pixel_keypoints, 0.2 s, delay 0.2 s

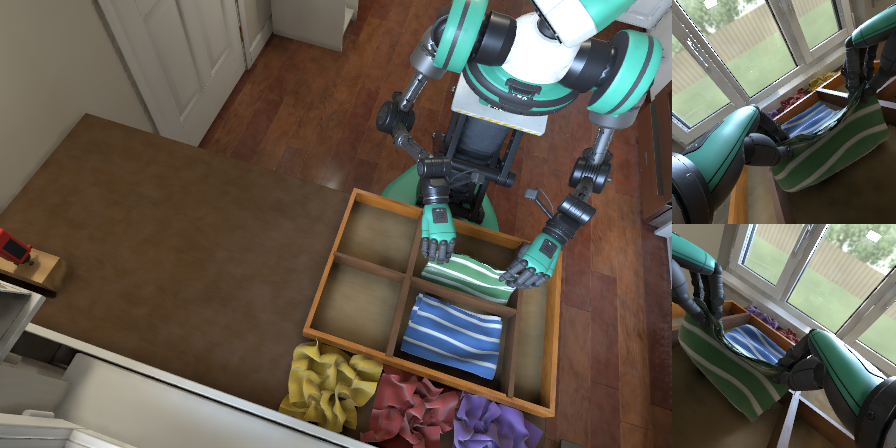R 266 82 1010, 10 79 61, -3 61 -79, 1, tips 15 35 127, 22 51 126, 4 52 127, -13 47 122, -27 49 109. L 417 129 998, -43 62 65, 45 -48 75, 0, tips 15 -38 126, 21 -55 127, 2 -51 126, -12 -46 122, -28 -49 109. Base. Camera 1764, 7 -47 -88

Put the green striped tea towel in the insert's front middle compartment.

R608486526605539521606545527t501524492i498489496m501491496r500500500l500500500 L701527529665565526664572527t504462481i498523490m503511494r501503498l500500500
